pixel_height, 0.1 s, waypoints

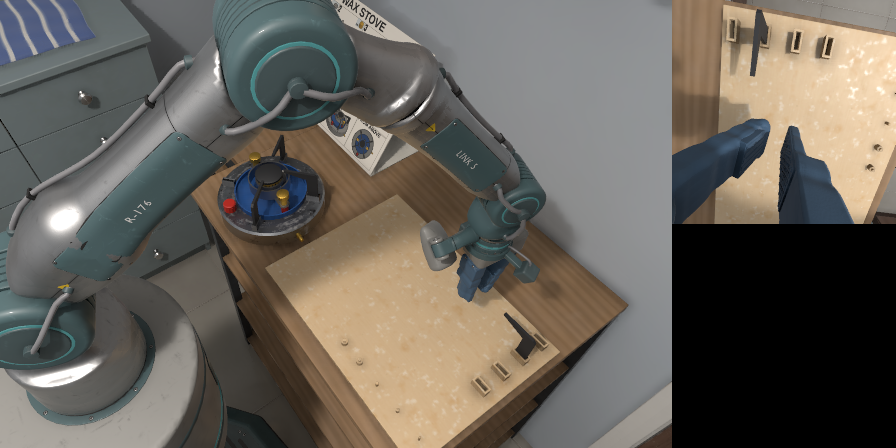R 216 760 462, -1 100 0, -89 -1 -46, 16. Camera 893, 0 78 62, 100 1 0

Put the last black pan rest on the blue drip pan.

R507309125500488499500
